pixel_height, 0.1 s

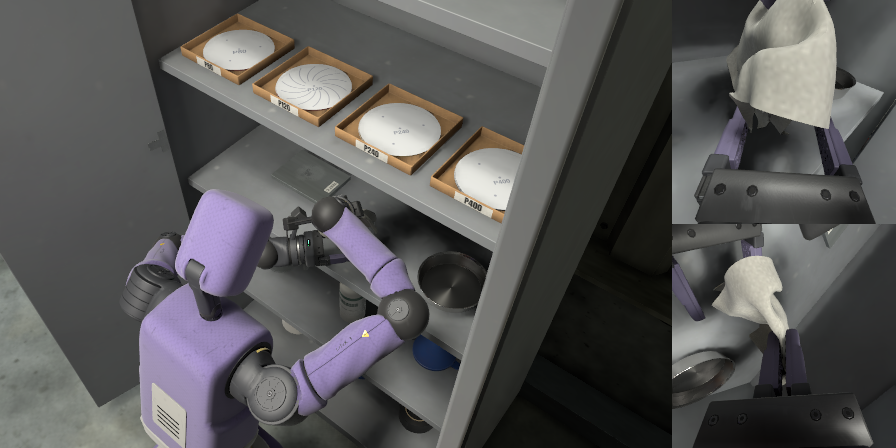R 21 951 865, 19 73 66, -30 -60 75, 3. L 23 1037 857, 99 -6 9, 9 0 -100, 57. Camera 1110, 0 75 66, 100 0 0

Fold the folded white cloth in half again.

R347214159500500500497 L349243076500500499475
